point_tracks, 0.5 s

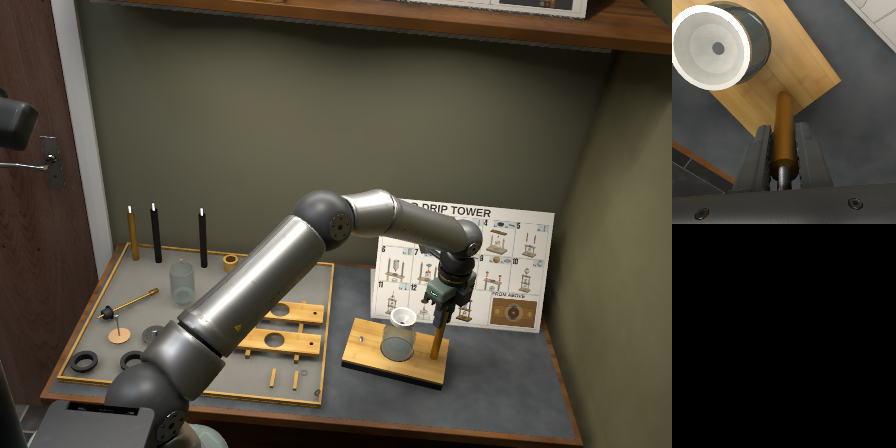R 232 208 1424, -9 80 59, 74 -35 58, 18. Base. Camera 1910, 8 -81 -59
0: (451.8, 277.0, 1.353)
1: (435.6, 322.0, 1.413)
2: (446.8, 314.6, 1.435)
base: (0.000, 0.000, 0.000)

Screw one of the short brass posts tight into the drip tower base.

0: (451.4, 277.0, 1.353)
1: (433.6, 316.9, 1.426)
2: (448.5, 320.3, 1.421)
